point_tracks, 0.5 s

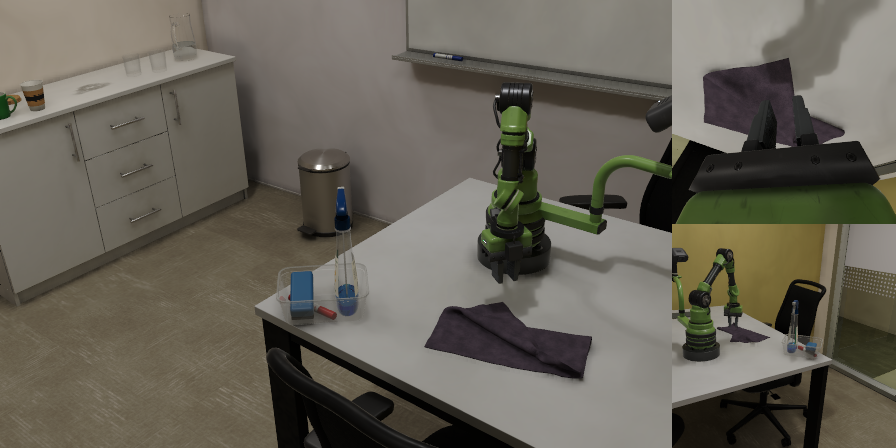R 366 107 1634, 6 89 45, 97 -15 17, 23. Camera 960, -6 -89 -46
0: (506.3, 223.2, 1.580)
1: (494.5, 274.1, 1.631)
2: (513.2, 270.8, 1.638)

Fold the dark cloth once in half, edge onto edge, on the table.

0: (504.3, 240.5, 1.598)
1: (491.9, 290.3, 1.649)
2: (511.8, 286.8, 1.657)
